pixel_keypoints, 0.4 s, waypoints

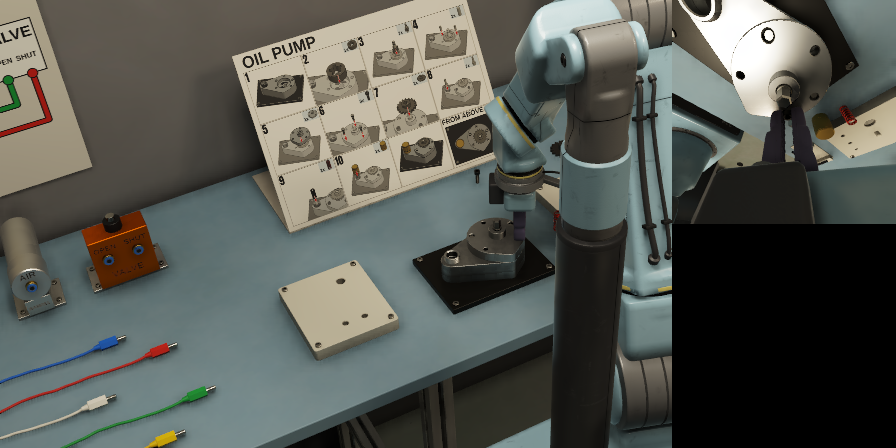R 270 9 1401, 12 78 62, 15 -63 76, 8. Camera 972, -12 -78 -61

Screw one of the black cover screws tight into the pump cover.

R677407502673510507683502496
